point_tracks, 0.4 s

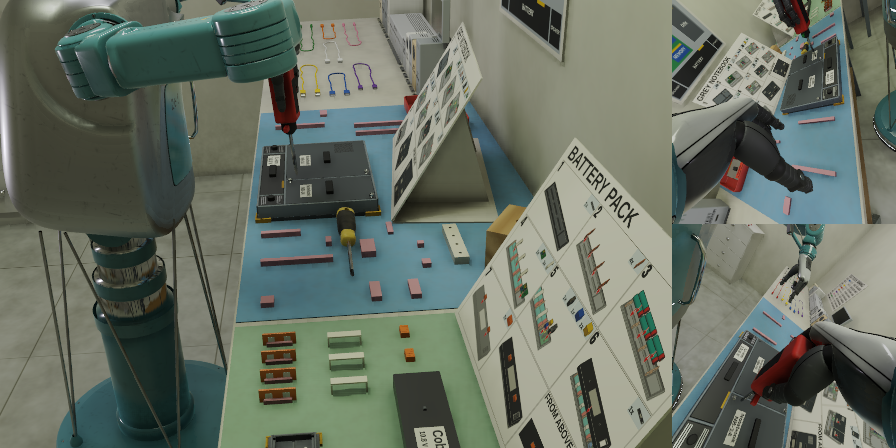R -94 -236 1411, 5 85 53, 12 -53 84, 35, tips 16 13 124, 21 63 125, 3 63 125. L -135 -373 1758, 4 89 45, -66 -31 68, 61, tips 15 6 124, 15 -96 127, 6 -43 74. Base. Camera 624, -5 -89 -45
0: (278.0, 32.5, 1.348)
1: (281.5, 101.8, 1.388)
2: (286.6, 90.3, 1.434)
3: (0.016, 0.013, 0.124)
4: (0.021, 0.063, 0.125)
5: (0.003, 0.063, 0.125)
10: (272.5, 8.6, 1.704)
11: (266.3, 58.6, 1.785)
12: (287.5, 64.5, 1.730)
13: (0.015, 0.006, 0.124)
14: (0.015, -0.096, 0.127)
15: (0.006, -0.043, 0.074)
base: (0.000, 0.000, 0.000)

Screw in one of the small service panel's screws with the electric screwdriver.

0: (282.4, 33.4, 1.348)
1: (281.3, 100.8, 1.396)
2: (285.1, 92.4, 1.429)
3: (0.018, 0.057, 0.110)
4: (0.020, 0.035, 0.112)
5: (0.004, 0.048, 0.118)
10: (272.5, 8.6, 1.703)
11: (266.3, 58.6, 1.785)
12: (287.4, 64.5, 1.730)
14: (0.015, -0.099, 0.126)
